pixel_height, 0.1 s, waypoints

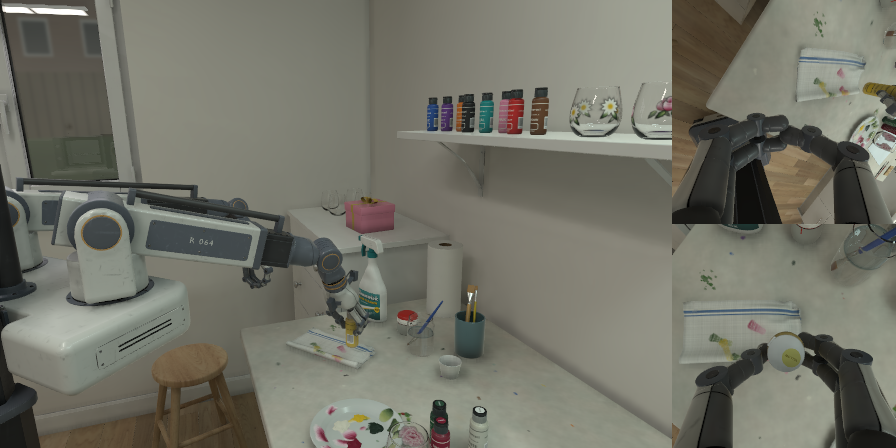R 24 533 1082, 23 91 35, 83 0 -55, 25, tips 0 -21 145, 12 22 147, -12 21 146. L -230 486 1257, 33 91 -25, 73 -42 -54, 0, tips 0 4 129, 12 -4 131, -12 -4 130. Camera 639, -1 23 97, 100 3 0

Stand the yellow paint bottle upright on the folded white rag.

R329315104501498500486t500511496i500489497m500492497 L262286153500501500500t500500499i500500500m500501500
